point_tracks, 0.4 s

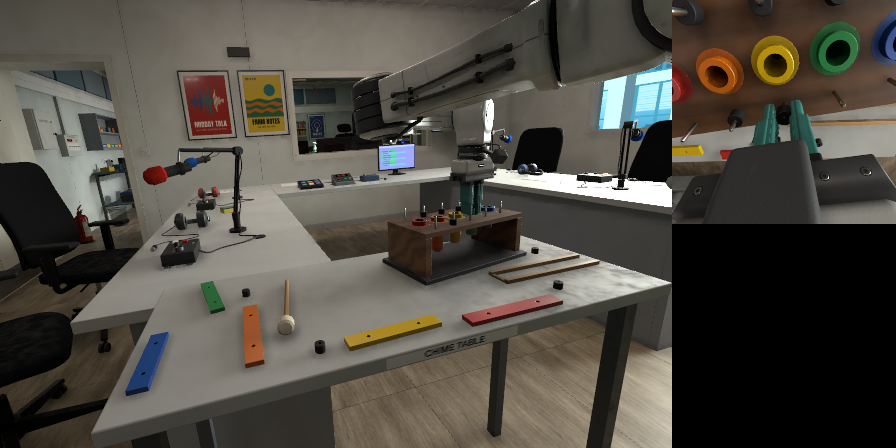R 337 -38 813, 6 97 25, 90 -16 41, 17. Base. Camera 340, -6 -97 -25
0: (471.7, 159.0, 0.783)
1: (464.3, 208.8, 0.805)
2: (475.1, 206.6, 0.820)
base: (0.000, 0.000, 0.000)

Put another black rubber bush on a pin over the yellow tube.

0: (471.3, 165.5, 0.787)
1: (461.7, 215.4, 0.806)
2: (476.8, 212.2, 0.827)
